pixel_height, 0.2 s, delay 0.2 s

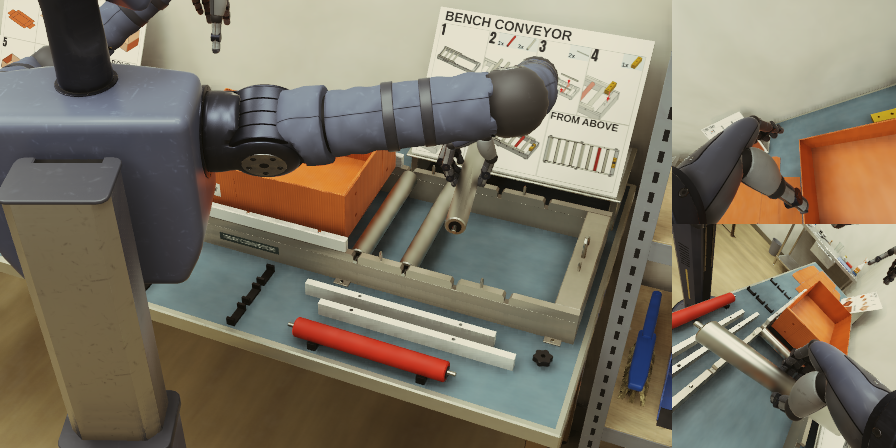R 216 918 1287, 6 100 -2, -97 6 23, 29, tips 15 25 124, 20 70 125, 4 69 125, -12 69 122, -27 66 109. L -236 758 1553, 0 100 0, -3 0 -100, 96, tips 15 12 123, 21 -106 124, 4 -106 125, -13 -107 122, -28 -104 102. Base. Camera 1132, -1 62 79, 100 2 0

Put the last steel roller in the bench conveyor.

R509193184499516492485t501542481i500476492m501485495r500493498l500500500 L219032374 B500500500
